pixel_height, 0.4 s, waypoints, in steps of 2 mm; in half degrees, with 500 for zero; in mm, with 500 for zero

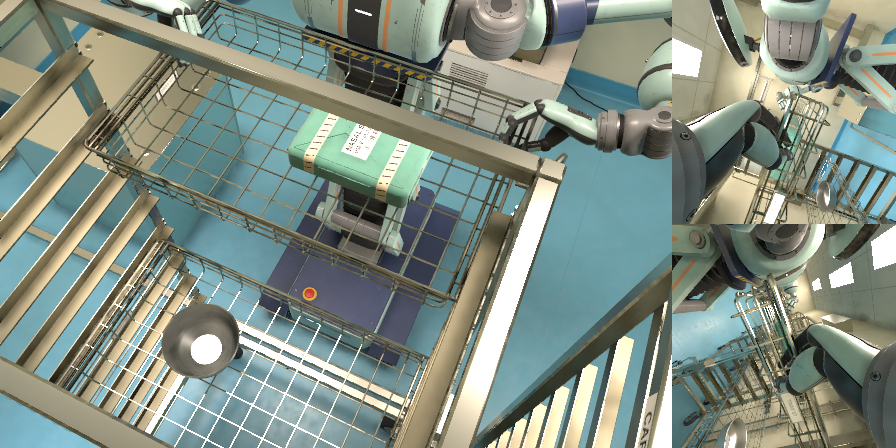R -283 820 833, 19 73 -65, 92 -37 -14, 9, tips 15 34 125, 21 64 125, 4 52 126, -13 54 122. L 291 805 614, -72 68 -18, 60 47 -65, 1, tips 15 -40 123, 22 -58 124, 4 -54 125, -12 -57 120. Camera 2044, 0 87 50, 100 0 0

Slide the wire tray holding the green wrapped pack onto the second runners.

R183058613500500500491t506541475i500479493m501486492r501492496 L509146621501501503499t503461476i499512496m501519487r501510496
